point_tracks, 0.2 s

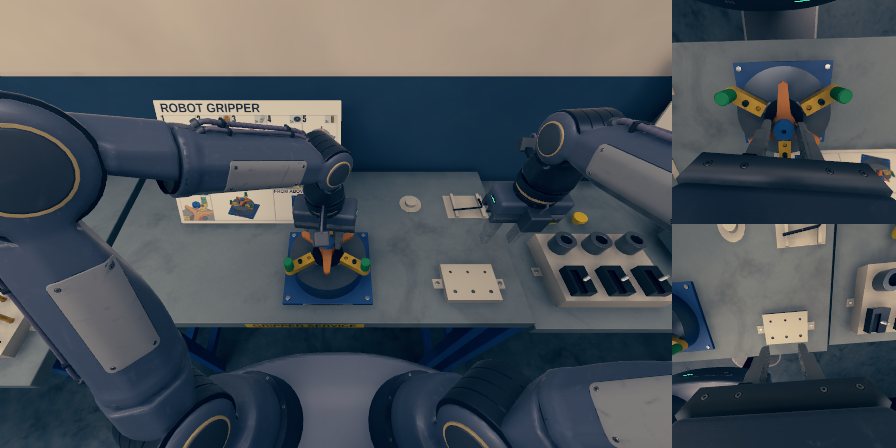R 302 23 551, 0 58 81, 100 0 0, 40. L -19 36 620, 0 58 81, -99 -9 7, 36. Base. Head 0 54. Camera 645, 0 -58 -81
0: (533.0, 192.1, 0.454)
1: (481.9, 235.3, 0.551)
2: (514.2, 235.2, 0.551)
10: (324.2, 204.0, 0.522)
11: (312.7, 239.2, 0.622)
12: (339.5, 241.7, 0.618)
base: (0.000, 0.000, 0.000)
head: (-0.002, 0.950)

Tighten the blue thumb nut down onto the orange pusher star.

0: (533.0, 191.9, 0.454)
1: (481.8, 235.1, 0.551)
2: (514.1, 235.1, 0.551)
10: (324.6, 204.0, 0.522)
11: (313.0, 242.6, 0.617)
12: (339.7, 238.4, 0.623)
